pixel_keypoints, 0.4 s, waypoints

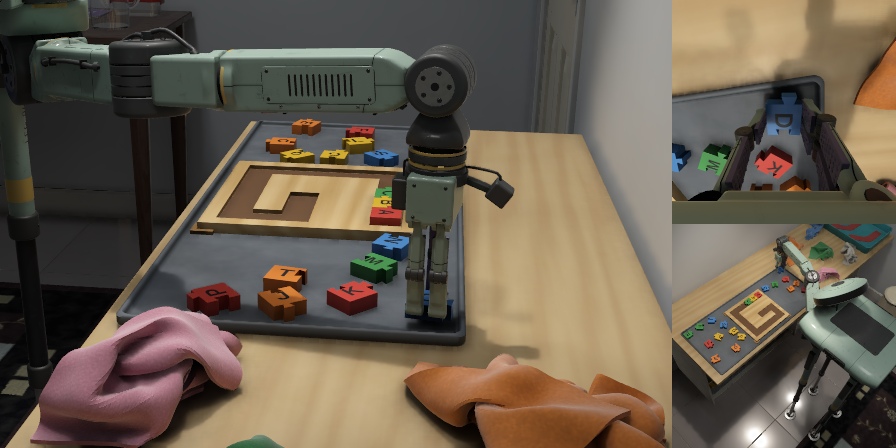R 109 77 1187, -2 94 34, -25 33 -91, 42. Base. Camera 517, 1 -94 -34

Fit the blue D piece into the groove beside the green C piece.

R598391497596529494589553501 B500500500
